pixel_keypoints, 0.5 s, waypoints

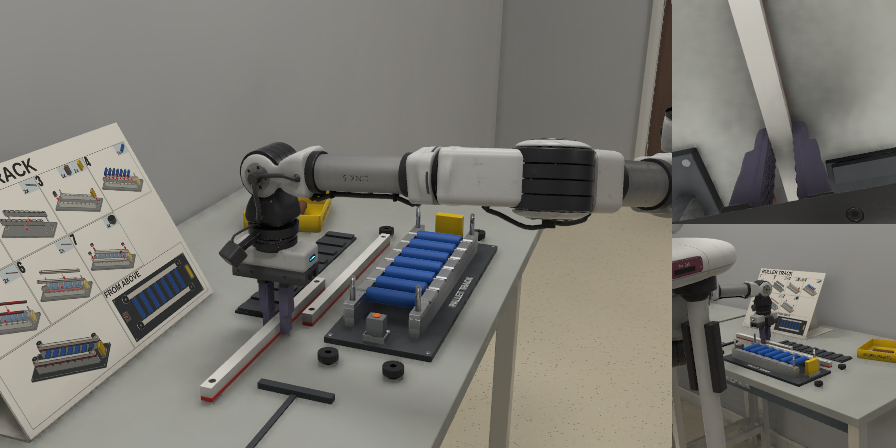R -83 139 1144, 1 94 34, -93 -12 36, 15. Base. Camera 1354, -1 -94 -34

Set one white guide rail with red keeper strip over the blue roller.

R446430480455555483442552479 B500500500
